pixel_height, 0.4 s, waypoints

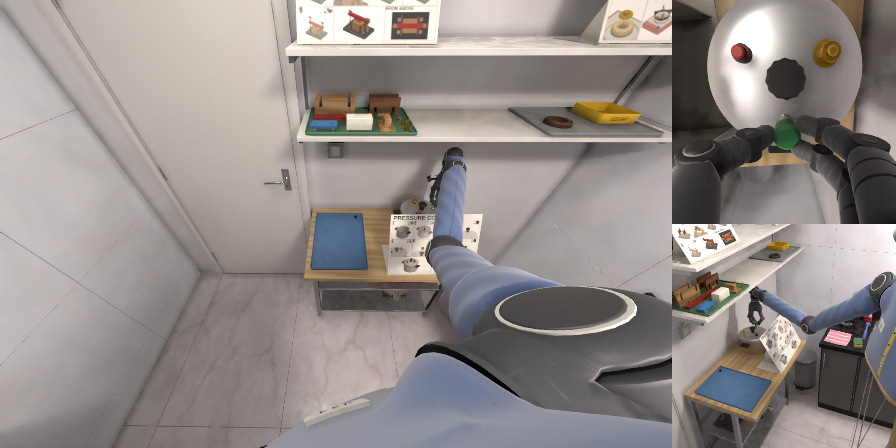R 525 748 928, 0 100 1, 14 -1 99, 18, tips 0 -21 175, 15 21 177, -15 19 177. Base. Head -26 44. Camera 951, 0 70 71, 100 0 0

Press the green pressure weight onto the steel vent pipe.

R434202198500500500486t500517493i500484494m500486495 E501500
